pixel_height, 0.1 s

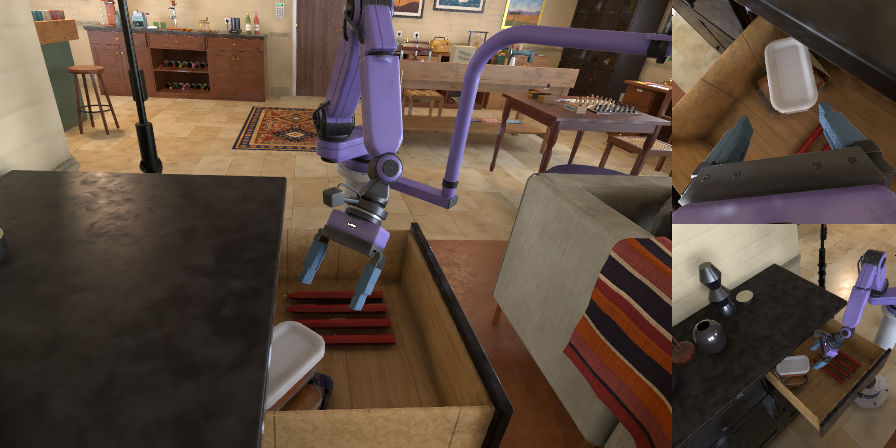R 15 406 521, -37 79 -48, -80 0 60, 94. Camera 594, 3 48 88, 100 -6 0

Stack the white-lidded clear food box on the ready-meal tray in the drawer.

R331277213505500497500
